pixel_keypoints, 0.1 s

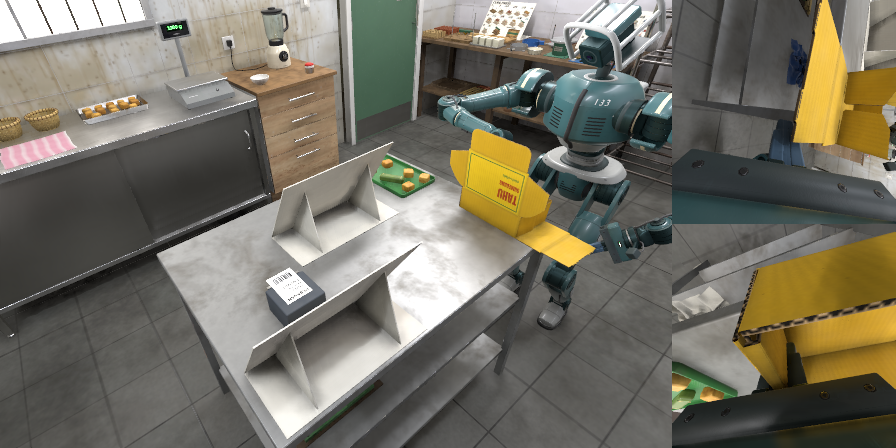R 500 -112 1397, -32 87 37, 55 49 -68, 9. L 772 88 1214, -71 32 63, -41 -91 1, 0. Base. Camera 1634, -6 -80 -60

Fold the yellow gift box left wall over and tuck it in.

R651410502632453501637456506 L789517488742527488746542488
